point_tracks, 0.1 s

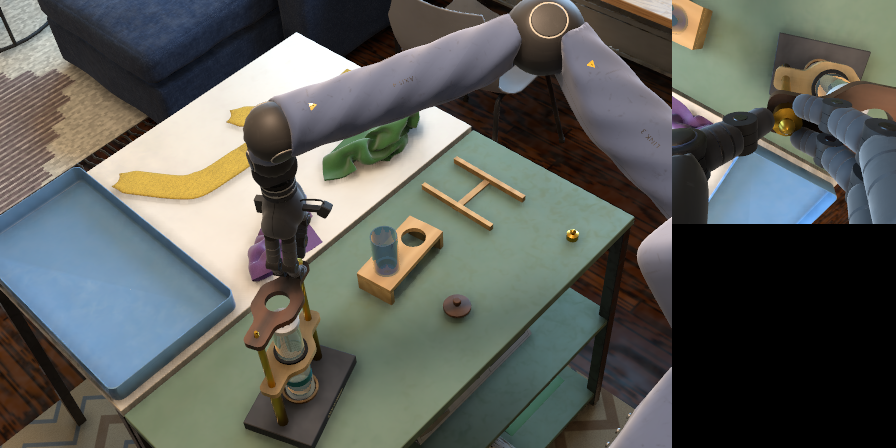R -73 63 1647, 11 67 74, -28 73 -62, 14, tips 0 -20 176, 15 17 178, -15 17 178. Camera 1576, -11 -67 -73
0: (284.1, 213.0, 1.558)
1: (297.2, 250.7, 1.657)
2: (291.4, 265.0, 1.636)
3: (0.000, -0.020, 0.176)
4: (0.015, 0.017, 0.178)
5: (-0.015, 0.017, 0.178)

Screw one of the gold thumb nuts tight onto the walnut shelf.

0: (284.2, 213.8, 1.558)
1: (296.9, 254.5, 1.652)
2: (291.9, 262.7, 1.641)
3: (0.000, -0.004, 0.170)
4: (0.015, 0.006, 0.174)
5: (-0.015, 0.004, 0.174)
